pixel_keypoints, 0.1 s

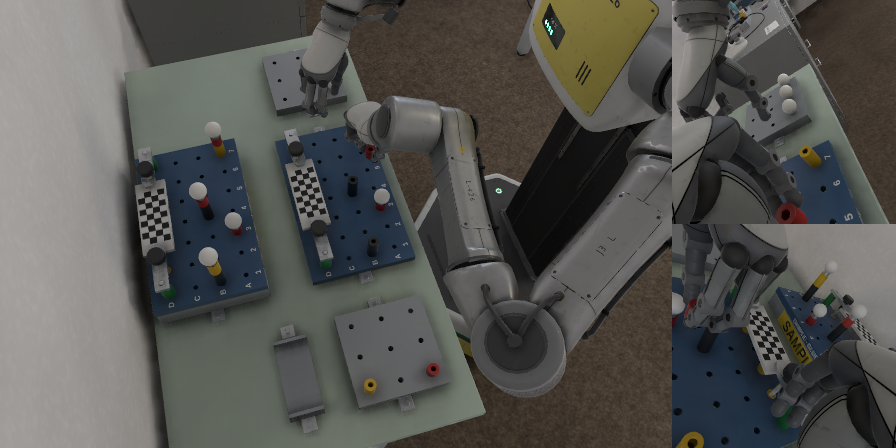R -17 -247 1067, 0 46 89, -53 75 -40, 41, tips 14 22 135, 26 79 136, 6 80 136, -10 43 71. L 64 -139 1004, 0 47 88, 46 78 -41, 13, tips 16 -33 134, 26 -63 136, 7 -63 136, -11 -45 64. Base. Camera 946, 0 -46 -89

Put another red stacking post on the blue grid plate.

R487213527496266525478299523t500500500r500500500 L531290528529360529524350523t500495499i499503499m500503499r500500500 B500500500
